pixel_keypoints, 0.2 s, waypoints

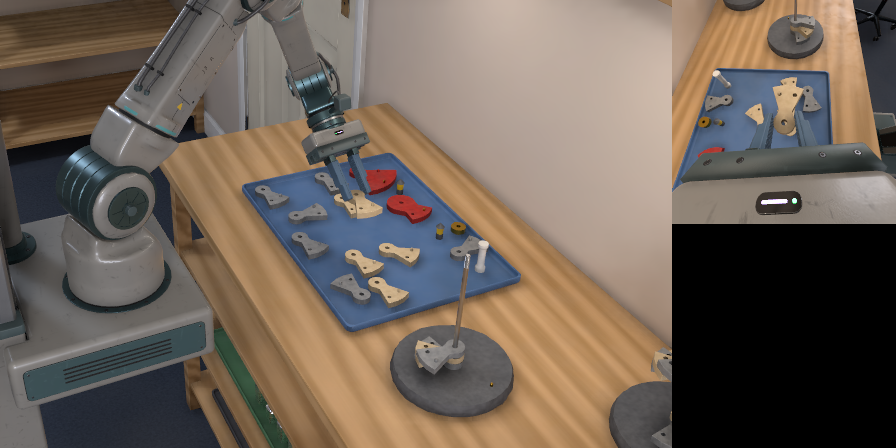R 36 -60 1663, 38 92 -7, -82 30 -49, 30. Base. Camera 1024, 3 -83 -56

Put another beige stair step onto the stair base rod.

R521329451550424443528430449 B500500500
